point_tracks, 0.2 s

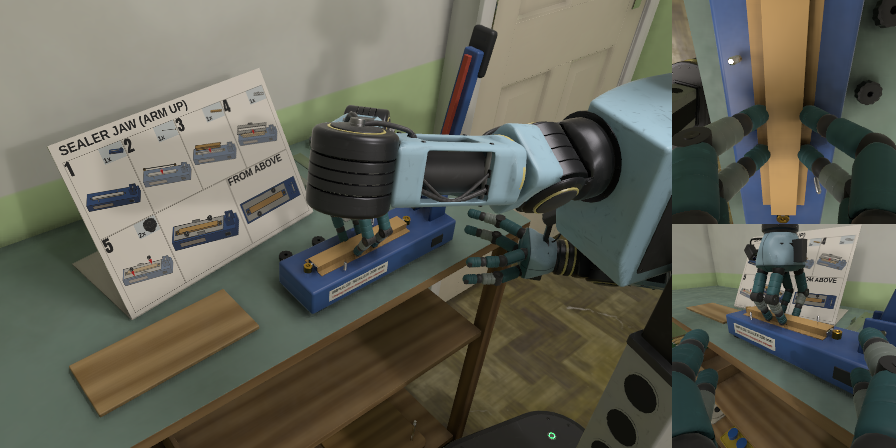R 233 37 1048, -98 -13 13, 18 -60 77, 112, tips 19 -66 131, 19 66 131, -19 66 131, -19 -66 131. L 40 26 1081, -2 78 62, -62 -50 60, 22, tips 19 19 129, 19 -19 130, -19 -19 130, -19 19 130. Base. Camera 757, 4 -79 -62
0: (544.6, 254.3, 1.032)
1: (471.7, 270.2, 0.997)
2: (472.6, 221.2, 1.099)
3: (0.019, -0.066, 0.131)
4: (0.019, 0.066, 0.131)
5: (-0.019, 0.066, 0.131)
6: (-0.019, -0.066, 0.131)
10: (361.5, 181.7, 1.006)
11: (350.4, 231.9, 1.093)
12: (365.9, 244.3, 1.068)
13: (0.019, 0.019, 0.129)
14: (0.019, -0.019, 0.130)
15: (-0.019, -0.019, 0.130)
16: (-0.019, 0.019, 0.130)
base: (0.000, 0.000, 0.000)

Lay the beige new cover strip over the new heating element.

0: (544.5, 254.3, 1.032)
1: (471.6, 270.3, 0.997)
2: (472.6, 221.2, 1.099)
10: (361.6, 182.0, 1.006)
11: (349.8, 231.6, 1.095)
12: (366.7, 245.2, 1.067)
13: (0.019, 0.022, 0.129)
14: (0.019, -0.022, 0.130)
15: (-0.019, -0.022, 0.130)
16: (-0.019, 0.022, 0.130)
